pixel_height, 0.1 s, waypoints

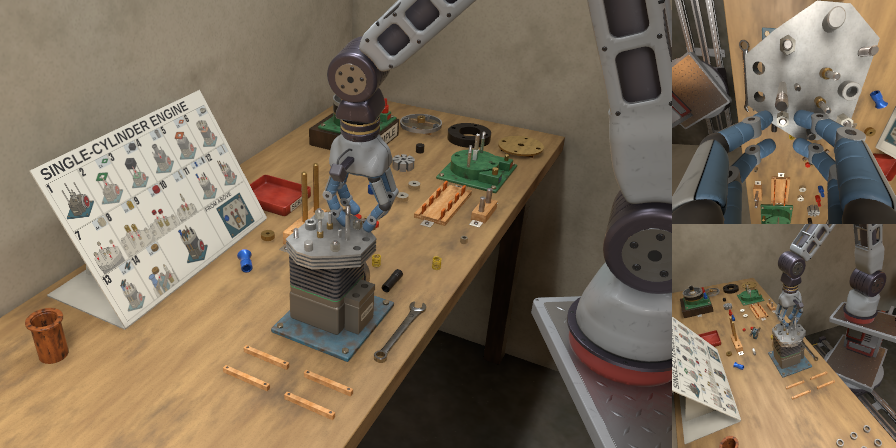R 41 572 974, 3 100 6, -91 0 42, 23, tips 19 -20 146, 18 19 146, -18 18 146, -18 -18 146. Base. Camera 761, 0 52 86, 100 0 0

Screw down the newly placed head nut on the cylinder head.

R362215189497526503489t500507500i500494500m500495500r500505500 B500500500
